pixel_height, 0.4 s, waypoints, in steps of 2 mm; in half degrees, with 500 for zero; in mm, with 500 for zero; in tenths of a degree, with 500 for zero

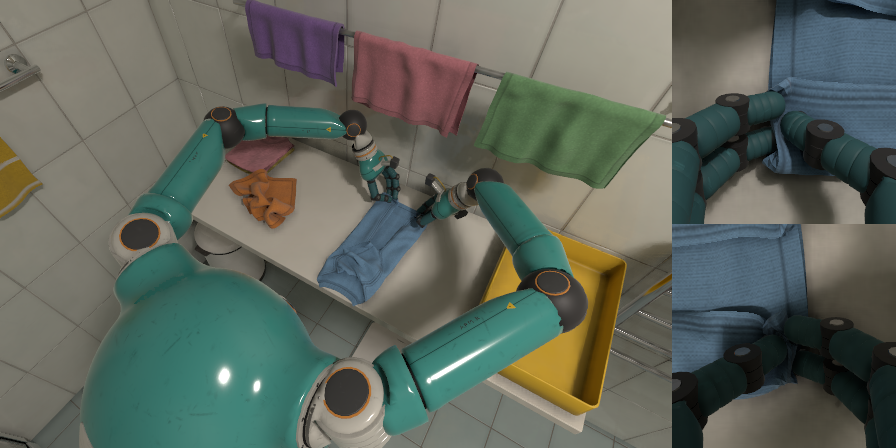R 209 788 628, -37 86 35, 63 -5 78, 0, tips 0 -7 142, 12 8 144, -12 11 144. L 129 788 695, 44 87 -23, -57 7 -82, 0, tips 0 7 142, 12 -8 143, -12 -9 144. Base. Camera 1667, -2 79 61, 100 2 0

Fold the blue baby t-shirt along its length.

R420216439499500500500t500505498i500496499m500494499 L388197439500500500500t500495499i500504499m500505499
